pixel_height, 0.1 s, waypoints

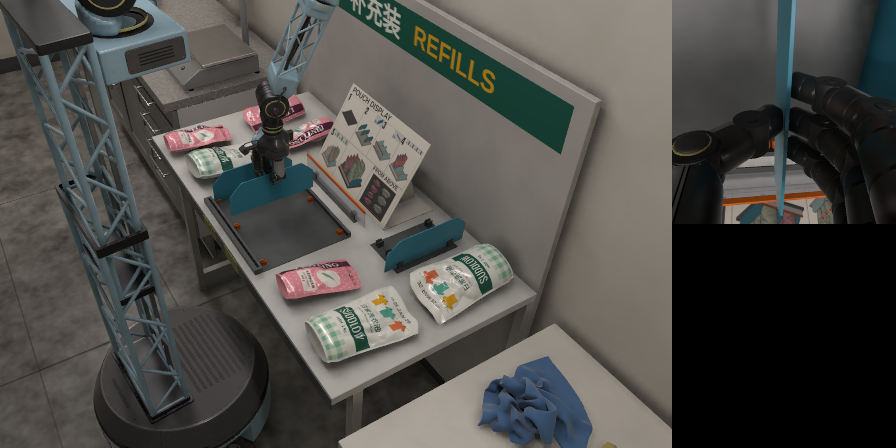R -187 1145 1536, -7 99 11, -51 -13 85, 0, tips 0 -11 175, 30 9 178, 0 9 177, -30 10 178. Camera 1301, 0 66 75, 100 0 0

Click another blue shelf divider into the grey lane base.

R270182128500500500500t500520490i500490496m500491496r500488495
